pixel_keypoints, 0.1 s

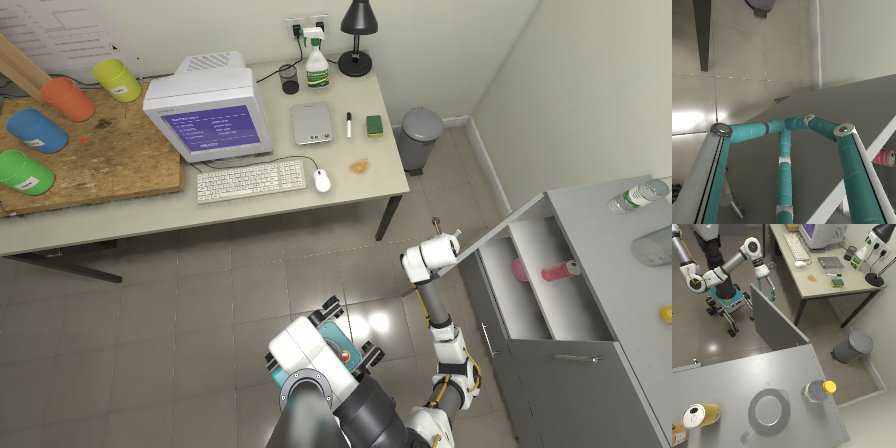R 398 60 1007, 43 -5 90, 88 24 -41, 0, tips 0 -4 199, 5 3 199, -4 3 200. Camera 1751, 0 -36 -93

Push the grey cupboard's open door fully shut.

R620558482619546483627550478t500512495i486491494m515490493
